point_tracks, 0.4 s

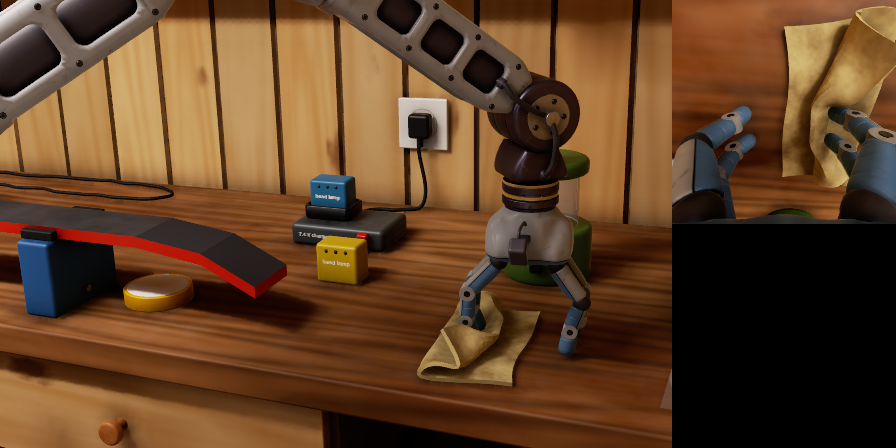R 213 121 1110, 4 95 30, -95 -6 29, 84, tips 18 -44 147, 18 56 144, -18 56 144, -18 -44 147. Base. Camera 1337, -4 -95 -30
0: (528.5, 229.3, 1.073)
1: (573.9, 335.7, 1.094)
2: (479.6, 327.5, 1.125)
3: (0.018, -0.044, 0.147)
4: (0.018, 0.056, 0.144)
5: (-0.018, 0.056, 0.144)
6: (-0.018, -0.044, 0.147)
base: (0.000, 0.000, 0.000)

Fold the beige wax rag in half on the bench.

0: (533.7, 230.7, 1.071)
1: (577.4, 337.0, 1.093)
2: (486.2, 329.1, 1.123)
4: (0.018, 0.051, 0.146)
5: (-0.018, 0.050, 0.146)
